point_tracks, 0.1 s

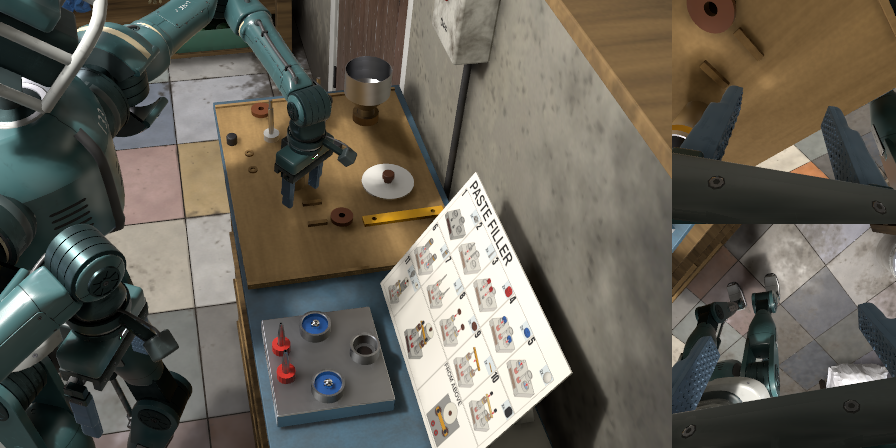R -253 185 988, -3 71 71, -30 67 -68, 110. L -66 -63 1615, -10 67 74, -64 52 -56, 63. Base. Camera 1227, 3 -71 -71
0: (99.5, 318.1, 0.903)
1: (141.8, 340.2, 1.033)
2: (88.8, 429.9, 0.944)
10: (304.6, 143.2, 1.527)
11: (285.2, 201.1, 1.592)
12: (314.4, 179.0, 1.639)
base: (0.000, 0.000, 0.000)

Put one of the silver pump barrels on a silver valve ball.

0: (99.5, 317.8, 0.903)
1: (141.8, 339.9, 1.032)
2: (88.8, 429.6, 0.944)
10: (301.0, 122.8, 1.562)
11: (284.4, 181.8, 1.625)
12: (310.9, 159.4, 1.674)
